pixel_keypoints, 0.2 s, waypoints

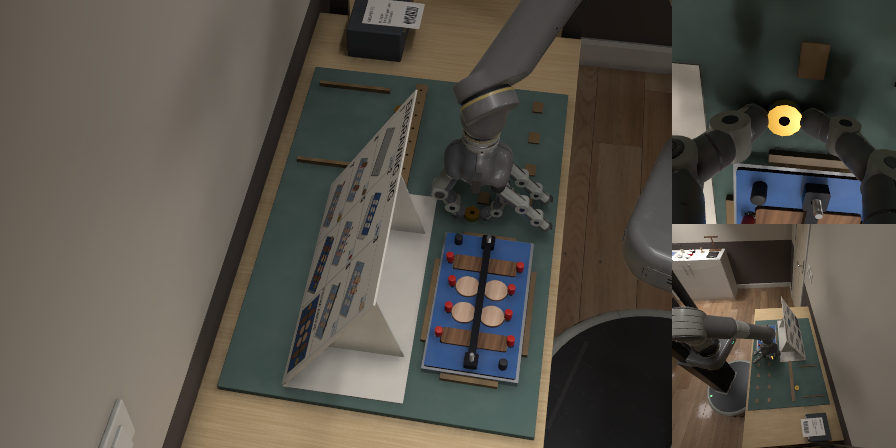R 238 -26 1859, 3 62 79, 99 10 -11, 23, tips 0 -24 176, 30 124 158, 0 23 179, -30 125 157. Base. Camera 1487, -4 -62 -78

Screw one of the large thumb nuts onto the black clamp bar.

R640407499627474499642476500t500509498i500494505m500487495r500493506
